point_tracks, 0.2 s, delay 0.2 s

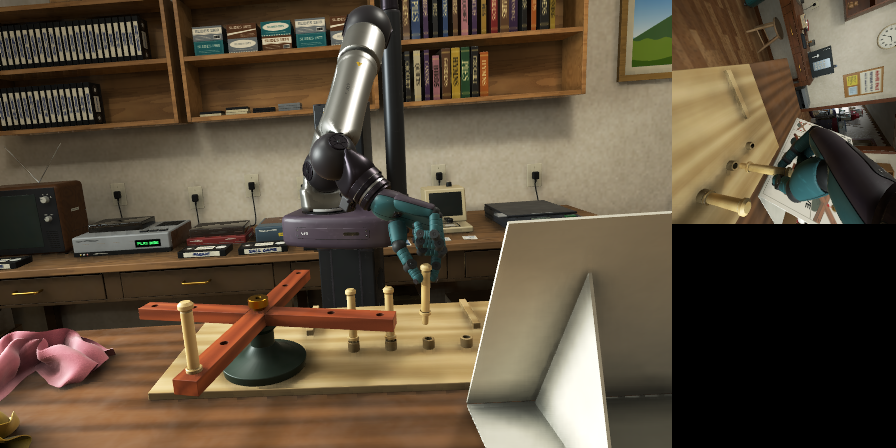R 135 74 704, 13 91 -39, 99 -9 11, 1, tips 15 35 125, 16 59 126, 6 44 68, -10 41 61, -21 40 55. Base. Camera 348, -7 -98 -19
0: (408.8, 201.2, 0.750)
1: (417.3, 273.0, 0.703)
2: (430.9, 271.5, 0.705)
3: (0.015, 0.035, 0.125)
4: (0.016, 0.059, 0.126)
5: (0.006, 0.044, 0.068)
6: (-0.010, 0.041, 0.061)
7: (-0.021, 0.040, 0.055)
base: (0.000, 0.000, 0.000)

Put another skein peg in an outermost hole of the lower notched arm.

0: (408.7, 192.4, 0.747)
1: (417.5, 263.9, 0.700)
2: (430.5, 262.5, 0.702)
3: (0.016, 0.043, 0.123)
4: (0.017, 0.052, 0.124)
7: (-0.021, 0.040, 0.054)
